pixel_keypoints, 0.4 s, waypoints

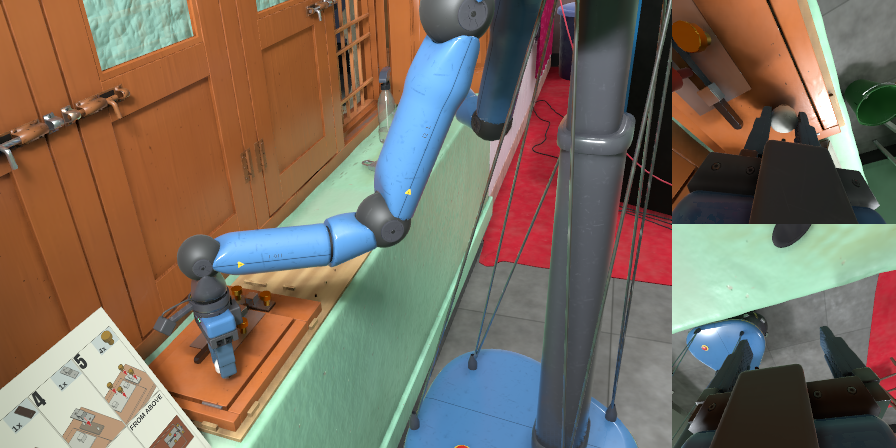R 293 -260 1834, 9 88 47, 47 -45 76, 94. L -204 251 1101, 8 88 47, 49 37 -79, 34. Base. Camera 791, -9 -88 -47

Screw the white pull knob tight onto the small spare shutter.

R595313500588380500601361500 L377627501395723496382692506 B500500500
